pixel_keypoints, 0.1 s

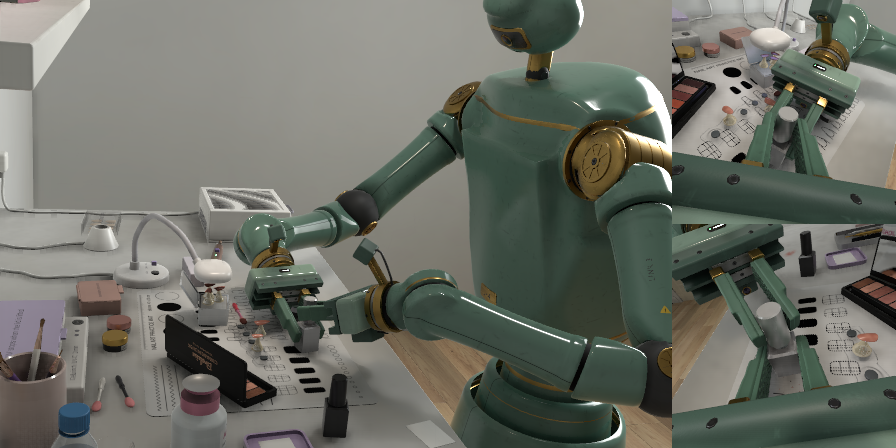R -44 159 1122, 40 64 -66, -87 5 -48, 27. L -35 128 1106, -76 11 64, 62 -15 77, 21. Camera 1243, 10 -95 -28

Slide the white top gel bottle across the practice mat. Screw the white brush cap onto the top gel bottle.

R442576501476657495464658507 L540627500480627493471632507
